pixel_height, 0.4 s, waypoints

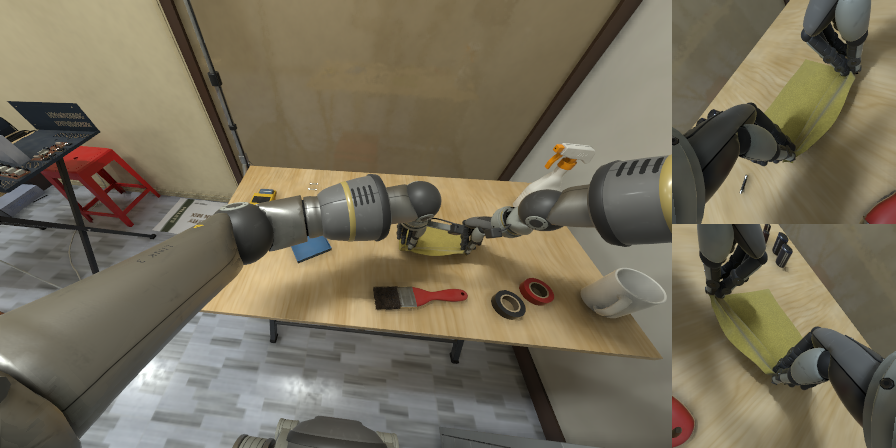R 332 478 324, -2 97 -22, -21 22 95, 0, tips 12 32 106, 17 42 105, 3 40 106, -11 38 103, -23 39 92. L 198 477 336, -2 97 -23, -39 -22 -89, 0, tips 10 -31 106, 17 -38 104, 4 -40 106, -10 -38 102, -23 -39 92. Camera 527, 0 76 65, 100 0 0

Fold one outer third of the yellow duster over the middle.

R461245036479499503500t502522492i499489495m501495497l500500500 L408240036481500502500t504478492i500507497m501506497r500500500l500500500
